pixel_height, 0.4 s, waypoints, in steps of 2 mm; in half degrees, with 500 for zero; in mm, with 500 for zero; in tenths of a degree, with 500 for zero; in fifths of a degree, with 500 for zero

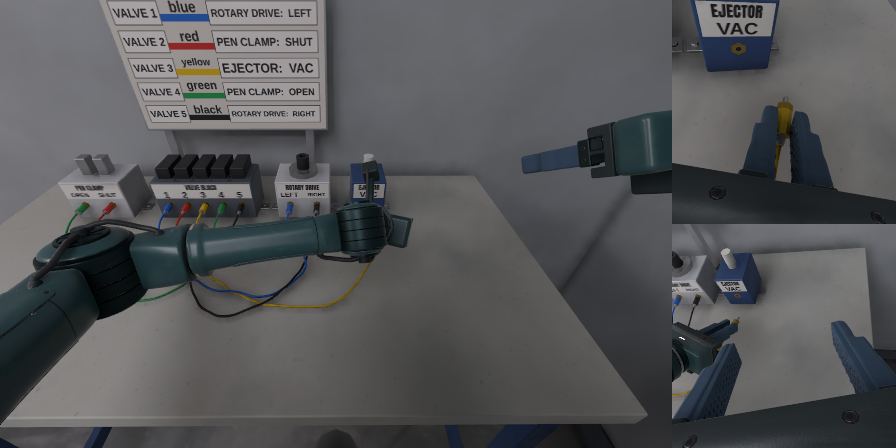R 271 166 337, -22 57 79, 96 -1 27, 75. L 92 366 468, 29 56 77, 94 0 -35, 12. Base. Head 0 38. Camera 1283, 0 62 79, 100 0 0

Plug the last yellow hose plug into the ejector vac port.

R562158558 L371215453500469501488 B500500500
